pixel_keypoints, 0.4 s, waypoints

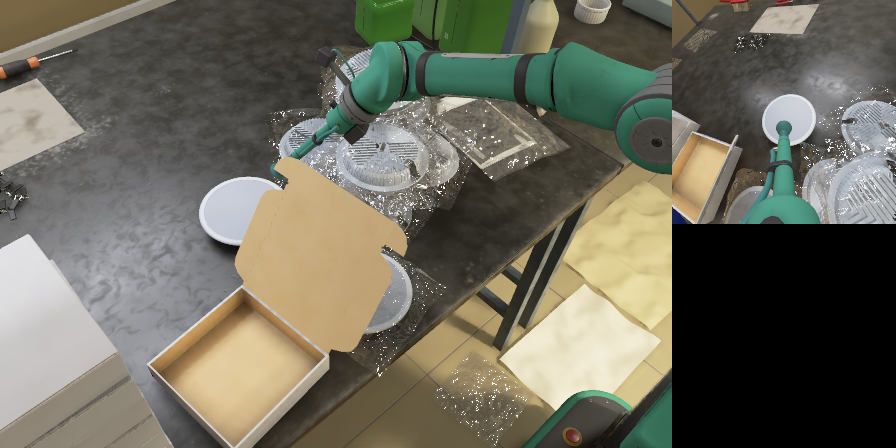R -106 -95 1109, -65 44 63, 27 -63 72, 40. Camera 938, 1 -64 -77

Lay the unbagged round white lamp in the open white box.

R435398562393464551405440553
